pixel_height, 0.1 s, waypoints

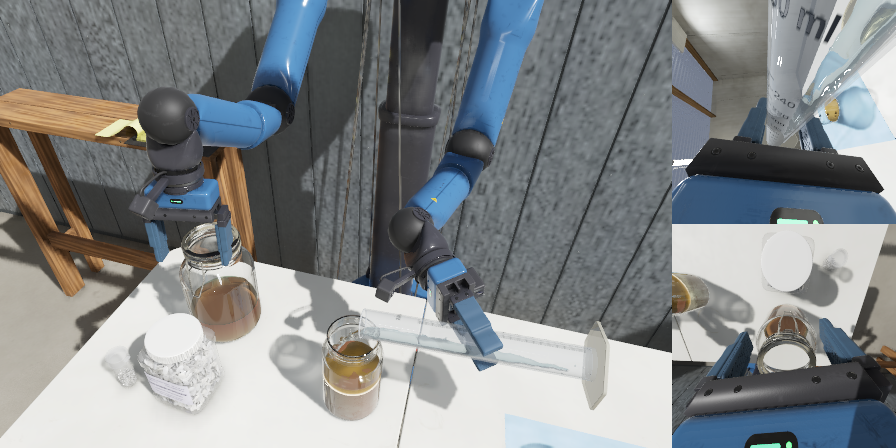R -226 476 534, -2 99 -11, -100 -1 7, 94. L 198 496 362, 34 18 -92, 16 96 24, 45. Camera 710, 0 62 79, 100 0 0

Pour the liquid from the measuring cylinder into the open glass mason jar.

R193252234 L484343227497500492491
